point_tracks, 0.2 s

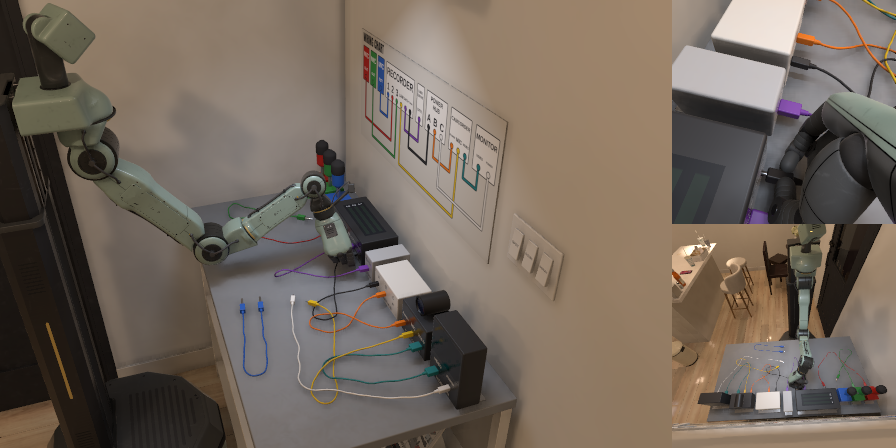R 45 98 1889, 30 52 80, 17 79 -58, 0, tips 20 42 128, 25 68 131, 8 54 76, -13 51 67. Base. Camera 1894, -1 -85 -52
0: (338.0, 235.4, 1.793)
1: (349.1, 252.8, 1.895)
2: (350.4, 258.2, 1.883)
3: (0.020, 0.042, 0.128)
4: (0.025, 0.068, 0.131)
5: (0.008, 0.054, 0.076)
6: (-0.013, 0.051, 0.067)
base: (0.000, 0.000, 0.000)

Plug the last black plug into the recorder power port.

0: (339.2, 234.9, 1.795)
1: (350.3, 252.2, 1.897)
2: (351.6, 257.7, 1.885)
3: (0.024, 0.059, 0.119)
4: (0.027, 0.052, 0.122)
